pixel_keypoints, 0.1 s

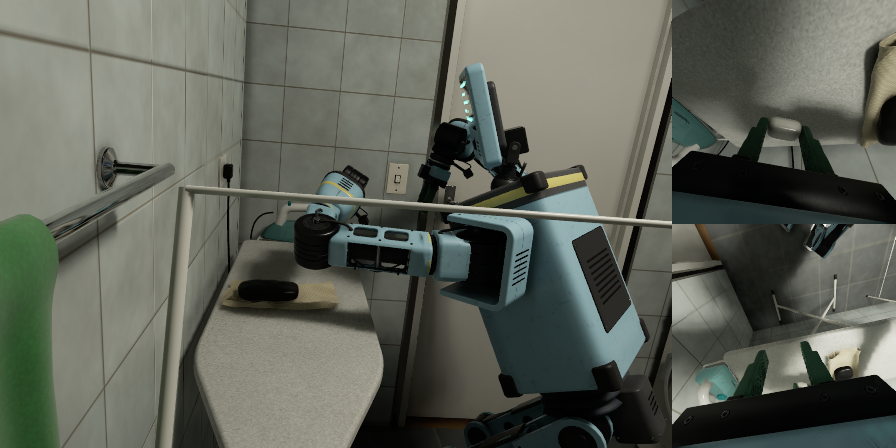R 248 -50 1366, -34 91 23, 6 26 -96, 46. L -58 47 1364, -49 77 42, -44 20 -87, 44. Camera 1374, 9 -96 -25

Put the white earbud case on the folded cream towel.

R601414500 L503480466478536463484528460
